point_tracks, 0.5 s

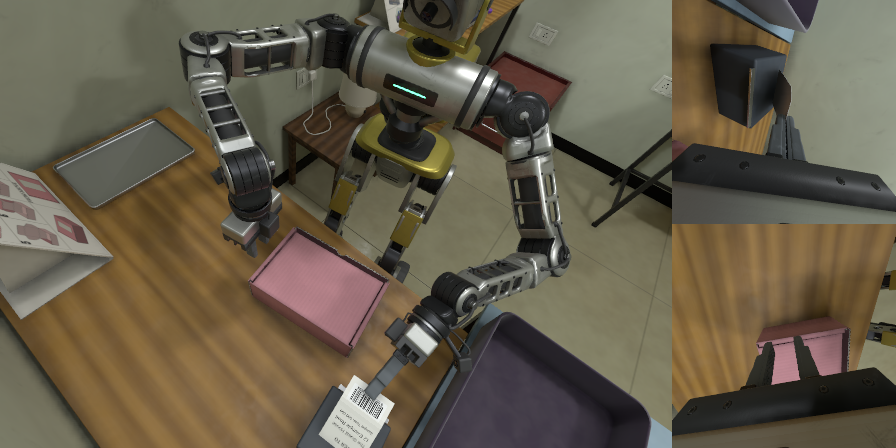R -156 40 664, -11 57 82, 48 -69 54, 28. L 61 268 539, -69 71 -17, -9 -31 -95, 0. Base. Camera 1500, 11 -57 -82
0: (251.0, 206.6, 0.566)
1: (249.4, 252.1, 0.651)
2: (264.0, 234.8, 0.677)
10: (420.2, 331.9, 0.560)
11: (372.6, 389.5, 0.530)
12: (372.4, 387.5, 0.549)
base: (0.000, 0.000, 0.000)

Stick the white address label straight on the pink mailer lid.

10: (414.1, 282.2, 0.547)
11: (365.4, 338.8, 0.517)
12: (365.3, 338.6, 0.536)
